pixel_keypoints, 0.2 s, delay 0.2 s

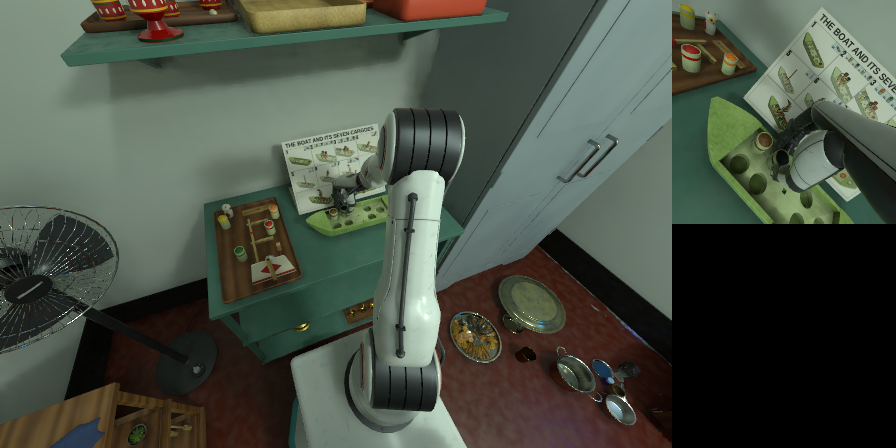R 33 -67 1010, 0 65 76, -57 -62 53, 26, tips 21 41 177, 34 86 178, 9 90 178, -14 61 79, -31 60 72. Base. Camera 788, 0 -65 -76

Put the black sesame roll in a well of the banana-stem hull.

R508440500511480497503468503t499496500i500504500m500503500r500500499l501500500 B500500500
